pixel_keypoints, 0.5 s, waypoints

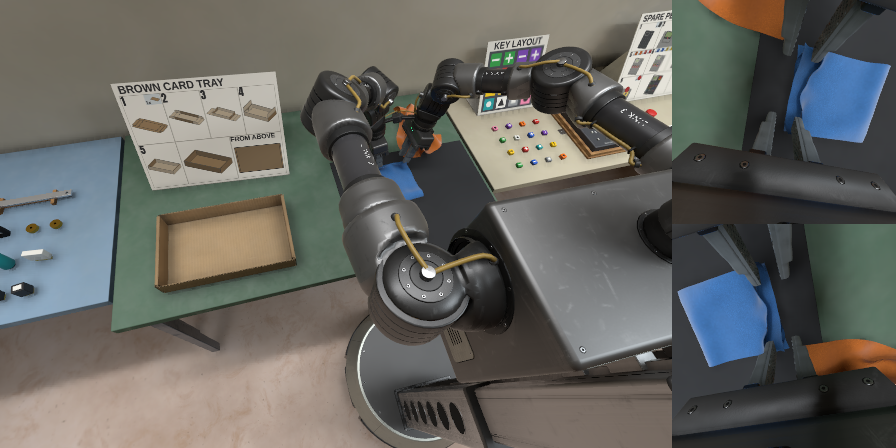R 226 -223 1033, -23 57 79, -26 -82 52, 23. L 133 -205 1020, 19 49 85, 25 82 -52, 23. Base. Camera 1606, 4 -48 -88

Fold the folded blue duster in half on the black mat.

R591347464575397473571385467 L539359460543405470540393464 B500500500
